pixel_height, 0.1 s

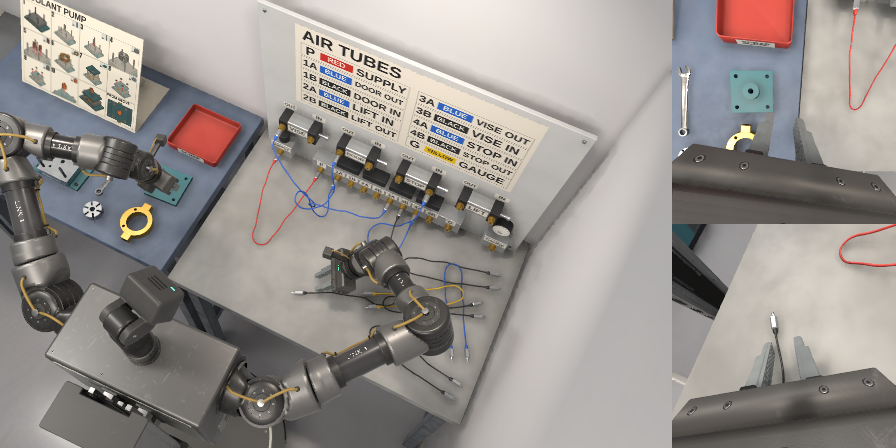R 30 1639 628, -62 79 -2, -3 0 100, 28. L -375 1491 845, 20 94 29, 82 0 -57, 28. Base. Camera 1692, 4 90 44, 100 -5 0

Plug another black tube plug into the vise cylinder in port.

R310285043500499500500 L169182201 B500500500
